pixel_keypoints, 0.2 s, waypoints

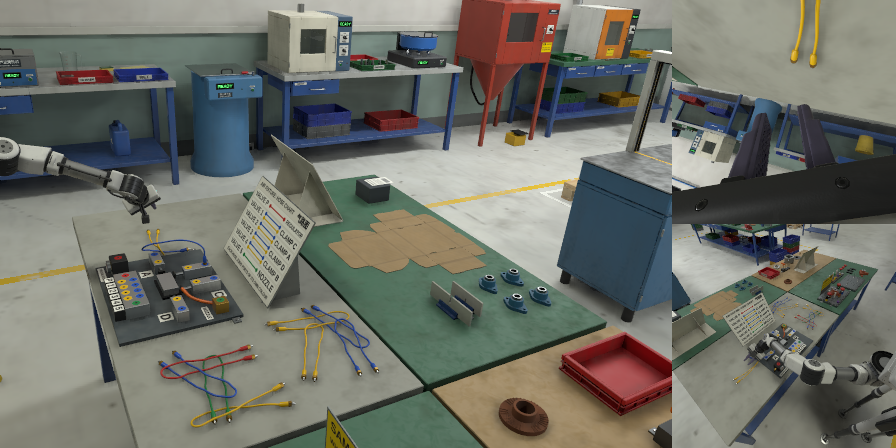R -657 -54 2026, -6 28 96, -83 52 -21, 26. Base. Camera 1003, 5 -90 -43

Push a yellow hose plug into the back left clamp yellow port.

R307463509321474509305483507 B500500500
